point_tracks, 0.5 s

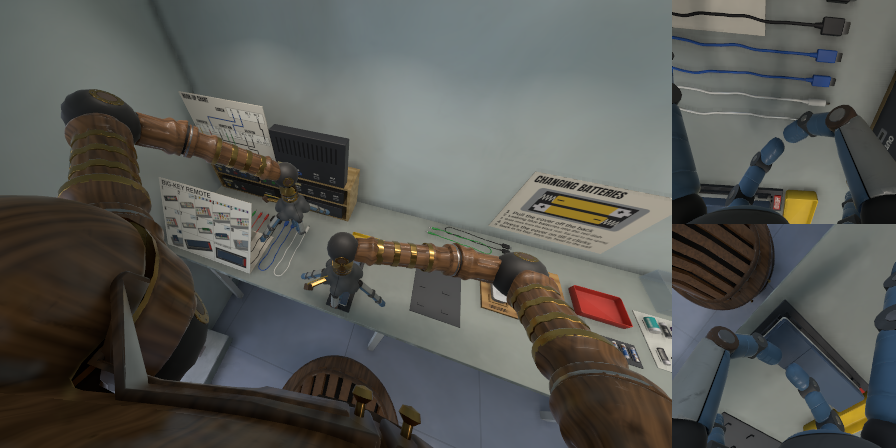R 19 237 792, 0 62 78, 34 -74 58, 14, tips 0 -17 163, 143 0 160, 0 17 162, -144 0 159. L -166 16 955, 0 62 78, -50 -68 54, 7, tips 0 13 163, 146 0 158, 0 -13 163, -146 0 158. Base. Head 20 52. Camera 840, 0 -62 -79
0: (340.9, 275.0, 0.698)
1: (338.7, 294.4, 0.782)
2: (341.9, 285.6, 0.802)
3: (0.000, -0.017, 0.163)
4: (0.143, 0.000, 0.160)
5: (0.000, 0.017, 0.162)
6: (-0.144, 0.000, 0.159)
10: (291.9, 207.6, 0.861)
11: (294.8, 224.5, 0.963)
12: (297.4, 228.8, 0.948)
13: (0.000, 0.013, 0.163)
14: (0.146, 0.000, 0.158)
15: (0.000, -0.013, 0.163)
16: (-0.146, 0.000, 0.158)
base: (0.000, 0.000, 0.000)
head: (0.349, 0.900)

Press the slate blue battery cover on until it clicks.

0: (340.6, 274.1, 0.695)
1: (337.0, 298.2, 0.769)
2: (343.3, 280.8, 0.808)
3: (0.000, -0.033, 0.163)
4: (0.146, 0.000, 0.158)
5: (0.000, 0.034, 0.163)
6: (-0.145, 0.000, 0.158)
10: (291.9, 207.6, 0.862)
11: (294.8, 224.6, 0.963)
12: (297.4, 228.9, 0.948)
15: (0.000, -0.014, 0.163)
16: (-0.145, 0.000, 0.158)
head: (0.347, 0.900)
